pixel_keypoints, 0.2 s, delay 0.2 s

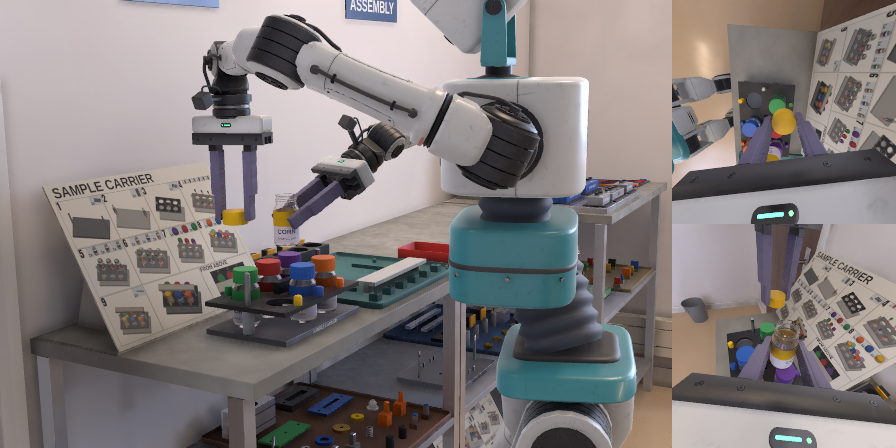R -88 -10 1614, -71 59 -39, -55 -13 82, 46. L -173 -19 1518, 2 99 17, -95 -4 31, 42. Base. Camera 446, -2 -99 -17

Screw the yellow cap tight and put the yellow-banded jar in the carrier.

R498435500459493503443487497 L430330533418431529447431536 B500500500
